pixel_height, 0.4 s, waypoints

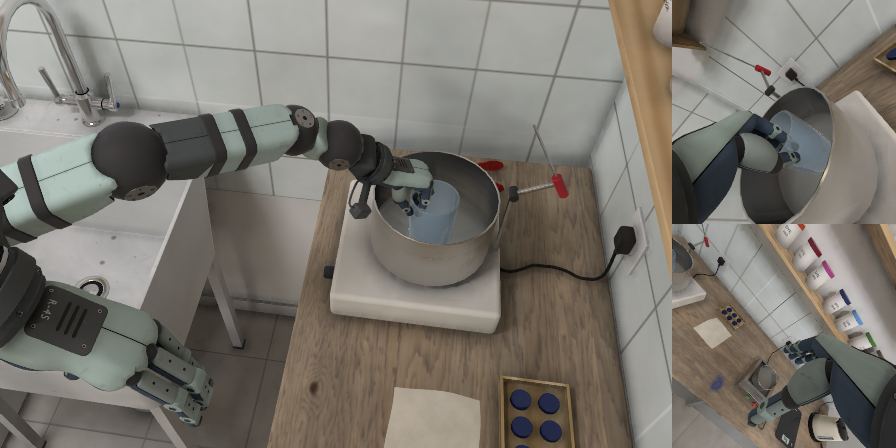R -153 429 198, 0 100 0, 99 0 -15, 81, tips 13 -10 103, 18 89 104, 3 90 105, -11 90 102. L 121 766 646, 15 99 3, -96 16 -23, 0, tips 13 -31 105, 20 -42 105, 4 -42 104, -11 -46 103. Camera 958, -1 78 63, 100 1 0

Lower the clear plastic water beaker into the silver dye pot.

R136377529500500500500 L413214174500500500501t497476489i497509496m500503498r501506498
